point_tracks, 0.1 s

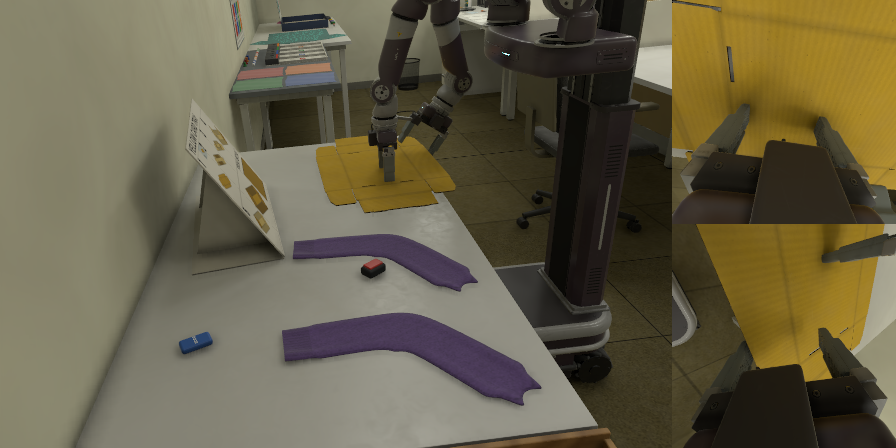R 241 -235 1606, -50 80 33, -86 -40 -31, 94. L 140 -149 1475, 8 89 45, -6 -45 89, 94. Base. Camera 556, -8 -89 -45
0: (437.2, 110.5, 1.567)
1: (430.0, 153.5, 1.624)
2: (399.3, 136.5, 1.589)
10: (384.1, 127.1, 1.421)
11: (382.8, 162.1, 1.526)
12: (388.7, 176.7, 1.424)
base: (0.000, 0.000, 0.000)

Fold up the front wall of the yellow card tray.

0: (435.6, 108.3, 1.565)
1: (428.5, 151.5, 1.622)
2: (397.8, 134.4, 1.587)
10: (385.3, 131.6, 1.427)
11: (384.3, 166.1, 1.532)
12: (390.0, 181.0, 1.430)
